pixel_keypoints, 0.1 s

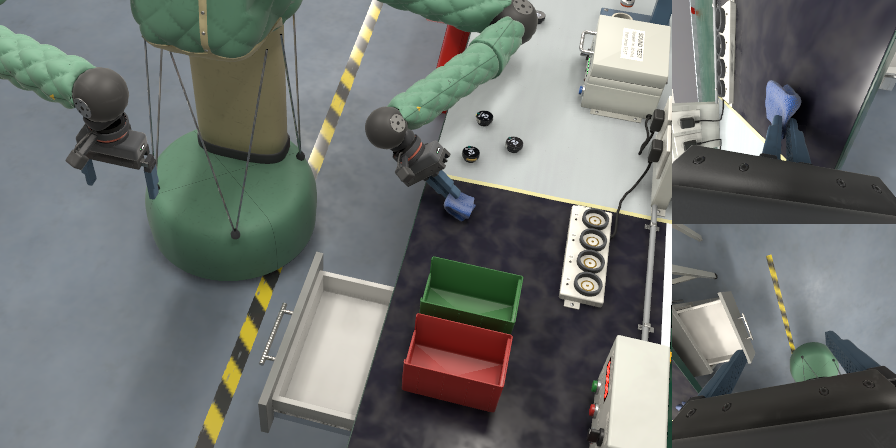R -383 -71 1603, -2 66 75, -96 -21 17, 110. L 248 -65 1920, 69 64 33, -63 32 70, 8. Camera 2172, 1 -66 -75

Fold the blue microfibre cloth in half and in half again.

R275366500320450500254428500 L577398500604459505624447495
